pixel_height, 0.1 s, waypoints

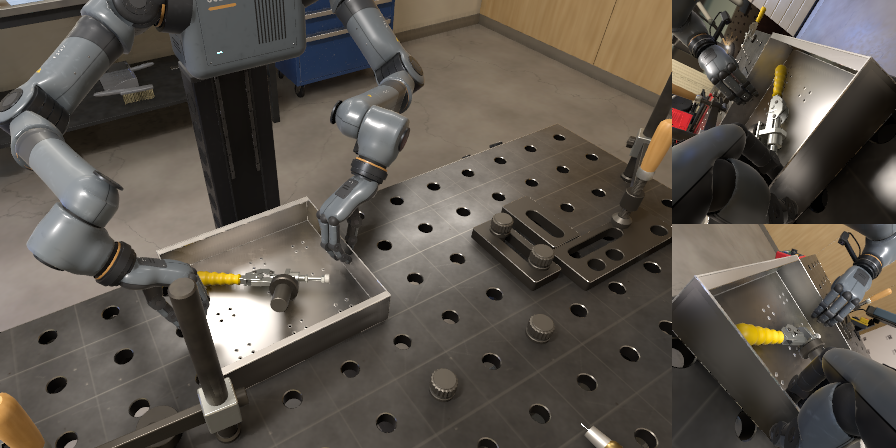R -245 649 491, 17 94 -28, 86 0 51, 1, tips 16 41 123, 24 59 127, 6 59 127, -14 58 123. L 15 647 646, 15 94 -29, 86 2 50, 1, tips 16 -41 122, 25 -59 126, 6 -59 126, -14 -59 123. Camera 691, 0 67 74, 100 0 0

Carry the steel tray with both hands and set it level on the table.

R180318041500501501503t500497500i500500499m500501499r500501499 L346248042502499499503t500503500i500499499m500499499r500499499
